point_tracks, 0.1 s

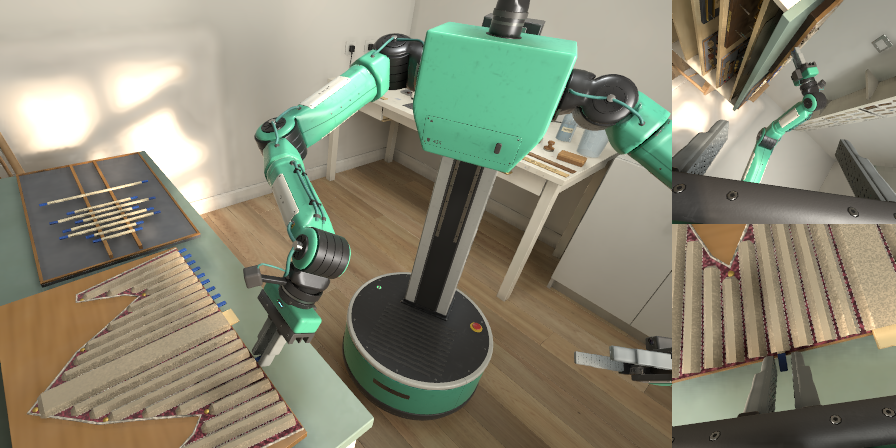R -124 221 666, -48 84 25, -56 -51 65, 16. L 425 214 629, -98 -12 18, -12 -37 -92, 110. Base. Camera 628, 8 -81 -57
0: (294.4, 296.6, 0.636)
1: (266.9, 360.2, 0.654)
2: (257.6, 344.8, 0.678)
10: (683.0, 369.6, 0.608)
11: (620.8, 353.0, 0.569)
12: (580.1, 357.7, 0.689)
base: (0.000, 0.000, 0.000)

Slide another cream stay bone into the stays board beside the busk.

0: (295.3, 295.6, 0.636)
1: (267.7, 359.3, 0.654)
2: (258.4, 344.0, 0.677)
10: (683.0, 369.6, 0.608)
11: (620.7, 353.0, 0.569)
12: (580.1, 357.7, 0.689)
